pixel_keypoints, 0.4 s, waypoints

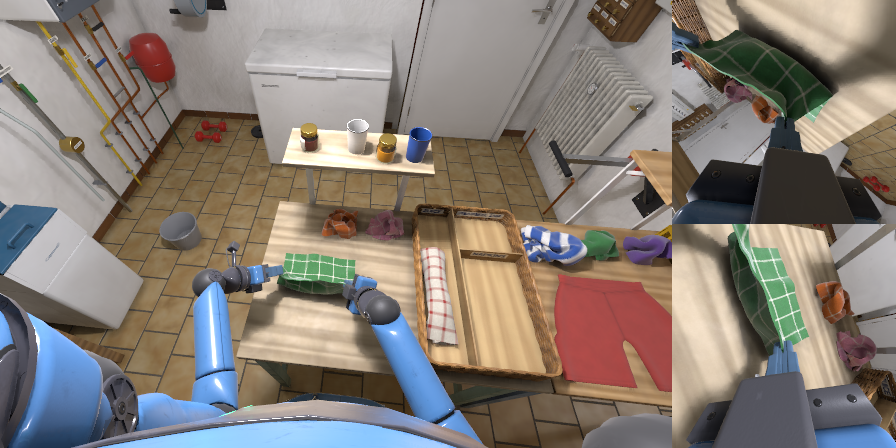R 39 180 864, -29 -7 95, 27 -96 1, 2. L -178 142 891, 58 -2 81, -79 20 58, 2. Base. Head 6 54. Camera 918, 0 -58 -81

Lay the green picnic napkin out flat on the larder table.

R529638521513616518514611517 L412608509442596507445595514 B500500500
